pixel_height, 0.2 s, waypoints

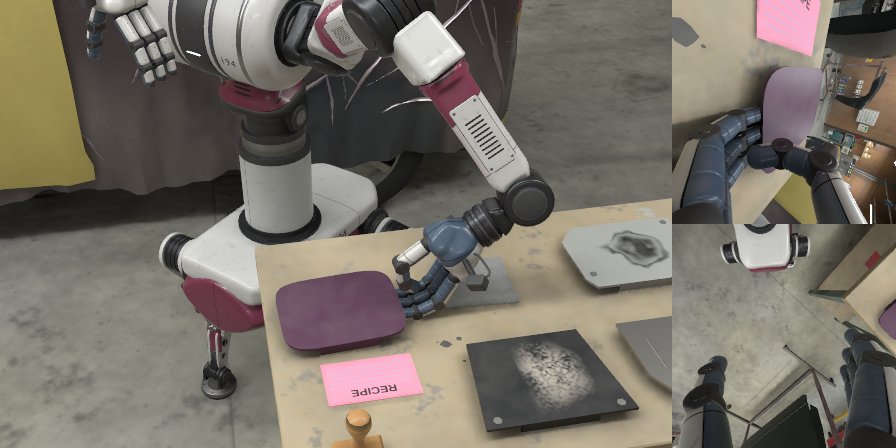R -336 505 1152, 0 100 0, 81 0 -58, 126, tips 0 -75 145, 23 74 147, 0 74 147, -23 74 147. L 66 759 895, -80 59 -16, -57 -81 -12, 0, tips 0 -21 111, 23 -31 148, 0 -32 147, -23 -32 147. Camera 800, -1 58 81, 100 2 0

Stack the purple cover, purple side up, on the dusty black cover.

R125059294 L391287044498500511500t500500501i500498497m500502498r500499497
